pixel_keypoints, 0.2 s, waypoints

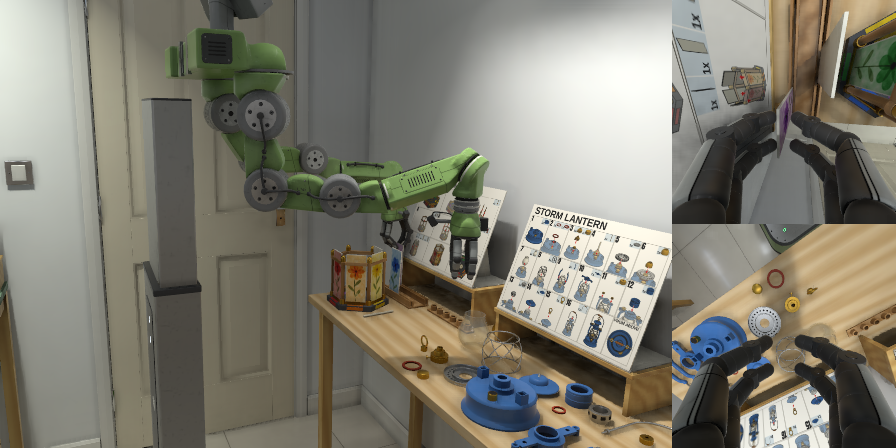R 306 115 1363, -2 97 23, 11 -23 97, 24, tips 19 -20 146, 18 20 146, -18 20 146, -18 -20 146. L 218 70 1983, 12 96 26, -91 21 -35, 15, tips 19 15 146, 18 -16 146, -18 -15 146, -18 15 147. Base. Camera 1431, 2 -98 -20

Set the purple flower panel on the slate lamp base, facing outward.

R627497500625574497623563503t500500500i500500500m500501500r500500500 L557479500557529501563527499t500495500i500504500m500505500r500495500 B500500500
